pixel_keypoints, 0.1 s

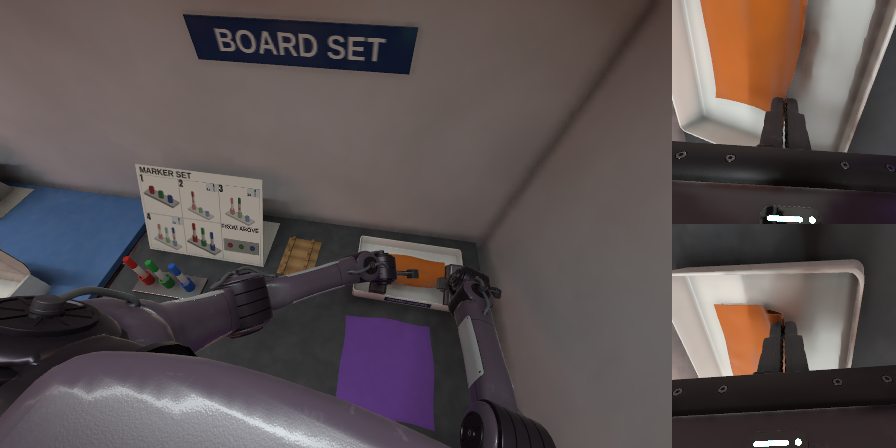R 336 197 879, 7 27 96, -16 95 -26, 2. L 130 168 903, 7 27 96, -16 95 -26, 2. Base. Camera 1650, 0 -62 -79

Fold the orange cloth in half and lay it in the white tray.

R619598503606597501605604504 L541579504539587504539581502 B500500500
